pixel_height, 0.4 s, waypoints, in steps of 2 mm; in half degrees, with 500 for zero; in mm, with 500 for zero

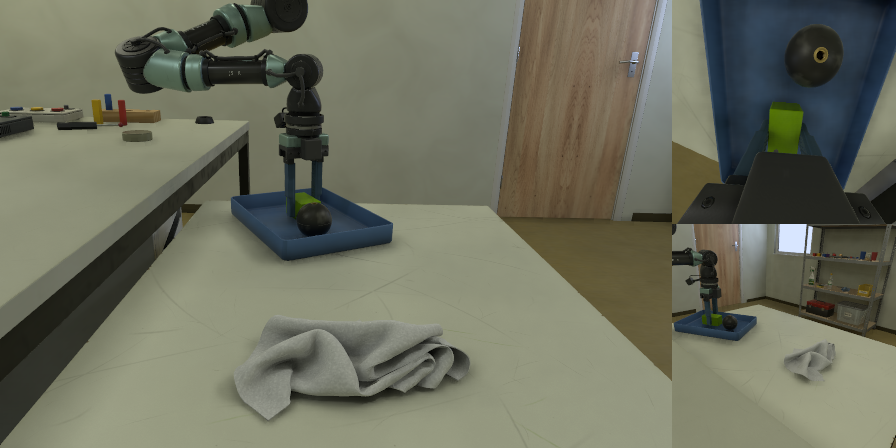R -54 272 903, 0 100 0, -88 0 -47, 38. Camera 1019, 1 32 95, 100 -2 0

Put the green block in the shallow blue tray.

R302209372500500500513
